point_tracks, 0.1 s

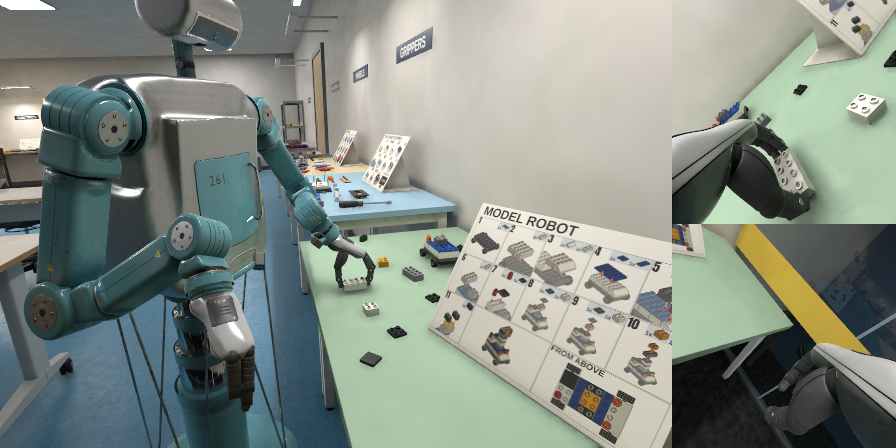R -130 230 525, 4 96 26, 44 22 -87, 15, tips 15 26 124, 15 68 125, 7 44 74. L 49 157 1048, 5 96 26, -98 10 -19, 57, tips 15 -12 124, 24 -84 125, 7 -84 125. Base. Camera 458, -4 -96 -27
0: (230.0, 312.1, 0.494)
1: (237.5, 383.8, 0.540)
2: (243.2, 398.9, 0.510)
3: (0.015, 0.026, 0.124)
4: (0.015, 0.068, 0.125)
5: (0.007, 0.044, 0.074)
10: (351.3, 238.5, 1.016)
11: (339.2, 282.2, 1.040)
12: (366.5, 278.5, 1.055)
13: (0.015, -0.012, 0.124)
14: (0.024, -0.084, 0.125)
15: (0.007, -0.084, 0.125)
base: (0.000, 0.000, 0.000)

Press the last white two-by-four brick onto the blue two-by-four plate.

0: (230.1, 312.1, 0.494)
1: (237.5, 383.9, 0.540)
2: (243.2, 398.8, 0.510)
10: (353.1, 227.3, 1.011)
11: (343.6, 271.1, 1.036)
12: (365.6, 268.2, 1.048)
13: (0.018, -0.055, 0.111)
14: (0.022, -0.060, 0.121)
15: (0.005, -0.061, 0.119)
